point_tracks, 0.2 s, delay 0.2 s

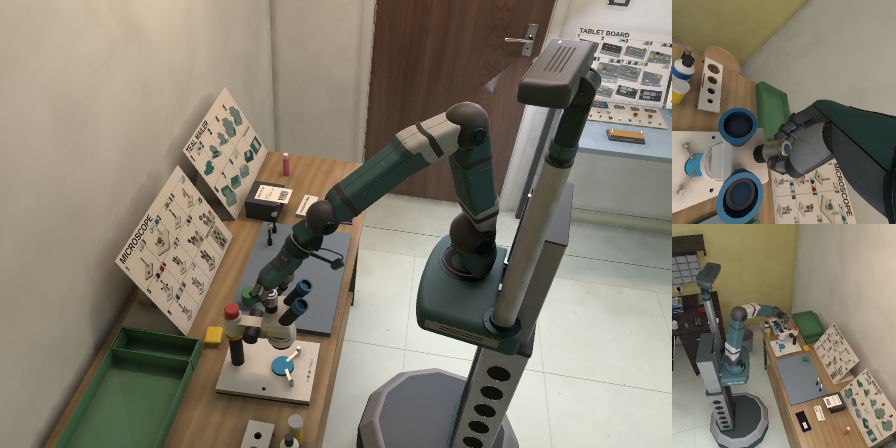R -148 165 1350, -20 60 77, -78 38 -50, 24, tips 15 27 124, 24 65 125, 5 67 125. Base. Camera 1321, 4 -75 -66
0: (277.0, 266.2, 1.258)
1: (278.7, 290.6, 1.361)
2: (262.6, 299.0, 1.339)
3: (0.015, 0.027, 0.124)
4: (0.024, 0.065, 0.125)
5: (0.005, 0.067, 0.125)
base: (0.000, 0.000, 0.000)

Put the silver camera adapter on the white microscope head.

0: (276.9, 265.6, 1.256)
1: (279.0, 289.9, 1.360)
2: (262.0, 298.7, 1.337)
3: (0.015, 0.024, 0.124)
4: (0.024, 0.067, 0.125)
5: (0.005, 0.069, 0.126)
base: (0.000, 0.000, -0.001)
